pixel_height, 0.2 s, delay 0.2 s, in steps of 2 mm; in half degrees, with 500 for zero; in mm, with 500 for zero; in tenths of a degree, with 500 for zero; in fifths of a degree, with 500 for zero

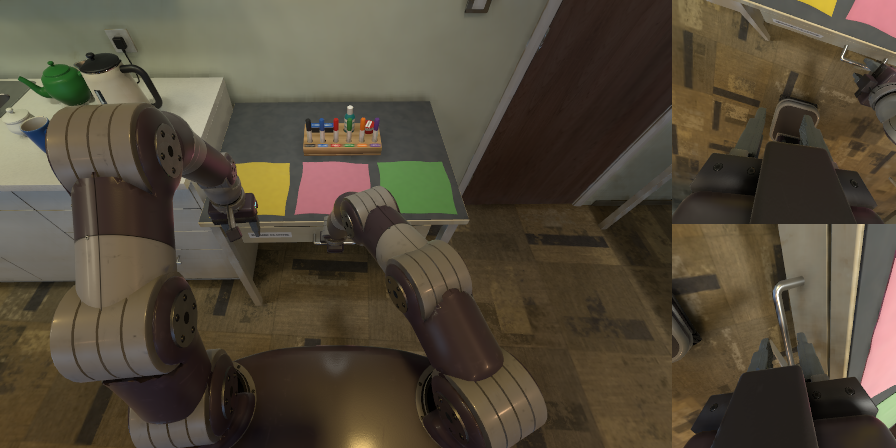R -2 869 542, 0 93 37, -1 -37 93, 37. L -226 626 425, -1 100 7, 100 0 10, 50. Base. Head 0 54. Camera 1613, 0 81 58, 100 0 0

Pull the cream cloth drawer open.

R334243360500499500493 L244230493 B500500500
